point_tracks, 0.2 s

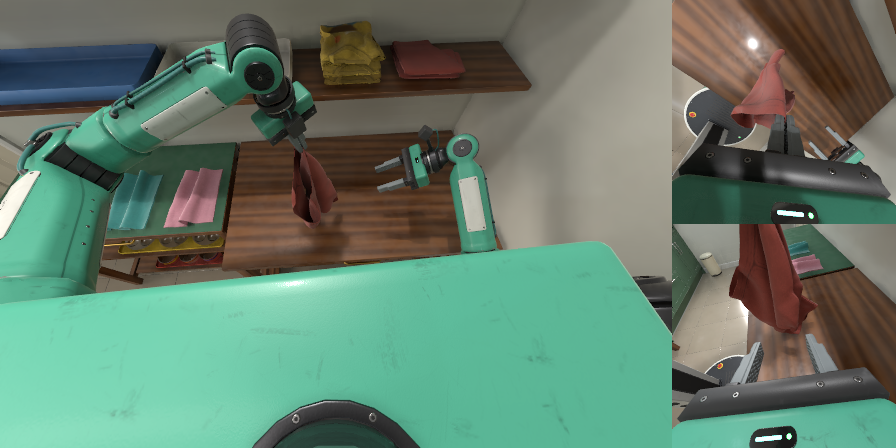R 130 -132 648, -87 24 44, -2 -90 44, 60. L -82 -182 516, 15 26 95, 77 -63 5, 2. Base. Camera 1527, 0 -45 -89
0: (423.1, 162.6, 0.595)
1: (381.6, 188.8, 0.630)
2: (378.5, 166.6, 0.666)
10: (278.7, 103.6, 0.401)
11: (303.0, 140.9, 0.516)
12: (295.5, 146.7, 0.515)
base: (0.000, 0.000, 0.000)

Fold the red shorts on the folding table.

0: (423.1, 162.6, 0.596)
1: (381.6, 188.7, 0.630)
2: (378.5, 166.5, 0.666)
10: (278.8, 103.7, 0.402)
11: (302.3, 141.2, 0.517)
12: (295.8, 146.8, 0.515)
